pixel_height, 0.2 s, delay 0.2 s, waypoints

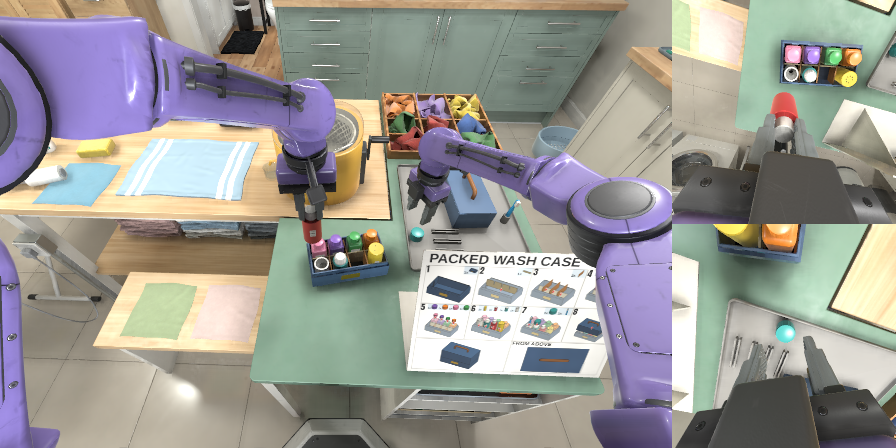R 218 608 515, -1 100 0, -46 0 89, 47. L -49 442 377, -1 100 0, 100 1 5, 23. Base. Head 0 52. Camera 740, 0 79 62, 100 0 0

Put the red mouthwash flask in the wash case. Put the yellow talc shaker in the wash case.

R421211123500521500500 L326211279500507499477 B500500500 E500500
